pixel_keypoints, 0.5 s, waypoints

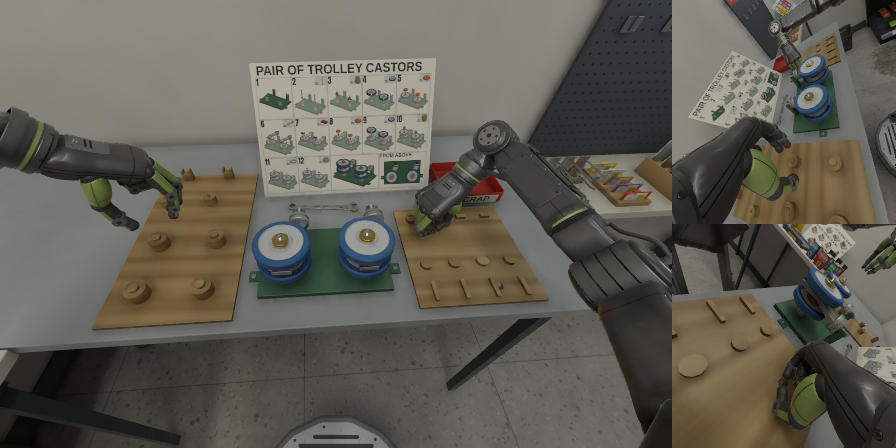R 215 19 645, 0 67 74, -90 32 -29, 3, tips 18 33 107, 18 59 108, 7 43 74, -10 40 66, -22 39 59. L -279 -13 431, 0 66 75, -83 42 -36, 40, tips 15 -20 124, 24 -74 126, 7 -75 126, -10 -40 66, -22 -39 59. Base. Head 0 48. Camera 489, 0 -67 -75

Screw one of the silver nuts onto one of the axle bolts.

R609448492597507491591510494t500502498i500496498m500500497r500500497l501500498 L267384501t500500500m500500500r500500500l500500500 B500500500 E501499
